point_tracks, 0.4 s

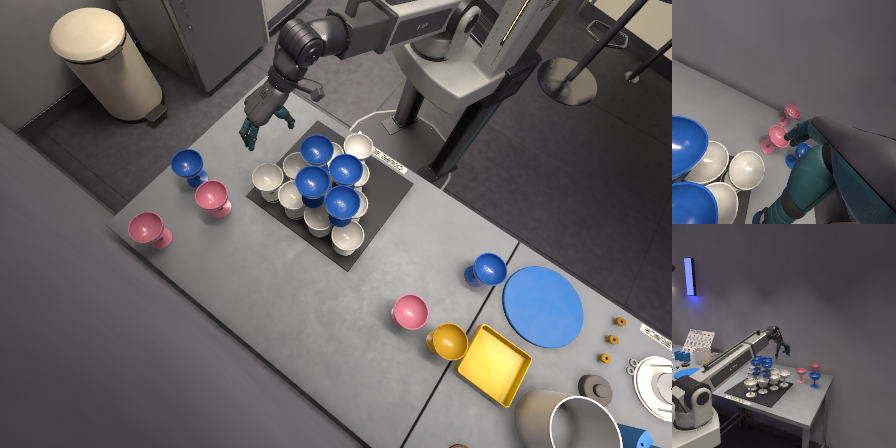R -161 -217 839, -3 36 93, -84 50 -23, 93, tips 15 -10 122, 23 104 119, 6 105 123, -8 32 78, -18 32 70. Base. Camera 981, 5 -34 -94
0: (260.8, 99.6, 0.727)
1: (289.1, 123.8, 0.851)
2: (248.4, 144.3, 0.826)
3: (0.015, -0.010, 0.122)
4: (0.023, 0.104, 0.119)
5: (0.006, 0.105, 0.123)
6: (-0.008, 0.032, 0.078)
7: (-0.018, 0.032, 0.070)
base: (0.000, 0.000, 0.000)

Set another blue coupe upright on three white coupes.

0: (220.3, 108.6, 0.763)
1: (252.7, 130.5, 0.888)
2: (212.6, 150.2, 0.862)
6: (-0.008, 0.031, 0.077)
